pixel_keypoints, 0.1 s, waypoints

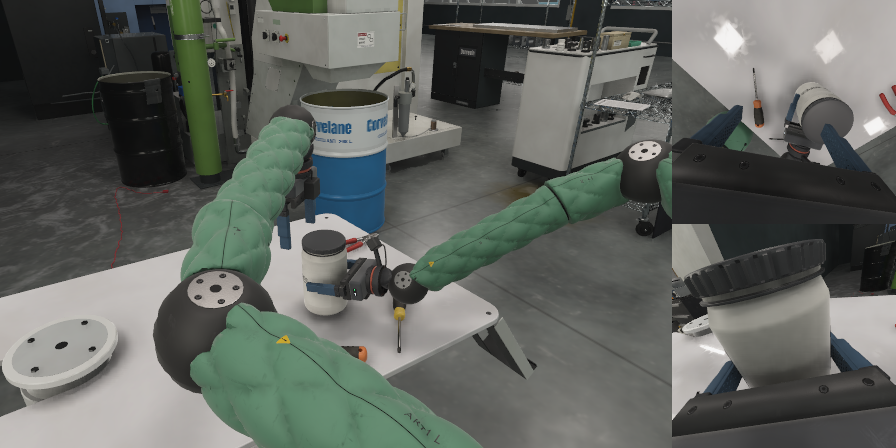R -31 119 1109, -90 -4 44, 42 -41 81, 100. L -76 11 965, 2 90 44, 35 -42 84, 110. Camera 695, -2 -89 -45

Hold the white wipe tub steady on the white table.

R534586500476597504497562497 L470423533492487521451520544
